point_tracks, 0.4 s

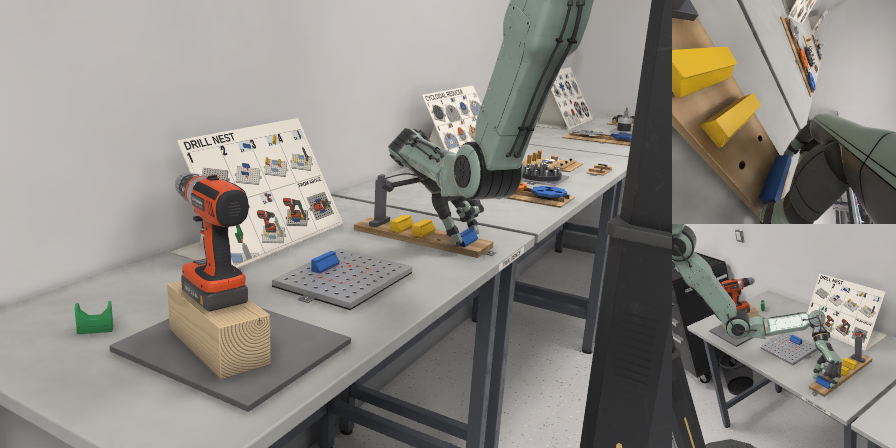R 307 20 1632, 40 92 -1, 57 -23 79, 49, tips 20 9 149, 19 102 150, 8 53 89, -13 48 80. Base. Camera 527, 2 -95 -30
0: (444.5, 184.8, 1.634)
1: (458.4, 235.0, 1.605)
2: (470.8, 227.8, 1.659)
3: (0.020, 0.009, 0.149)
4: (0.019, 0.102, 0.150)
5: (0.008, 0.053, 0.089)
6: (-0.013, 0.048, 0.080)
base: (0.000, 0.000, 0.000)

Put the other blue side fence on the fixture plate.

0: (444.4, 186.2, 1.635)
1: (460.0, 235.3, 1.614)
2: (469.0, 230.1, 1.653)
3: (0.020, 0.018, 0.149)
4: (0.020, 0.090, 0.150)
5: (0.008, 0.053, 0.085)
6: (-0.013, 0.048, 0.077)
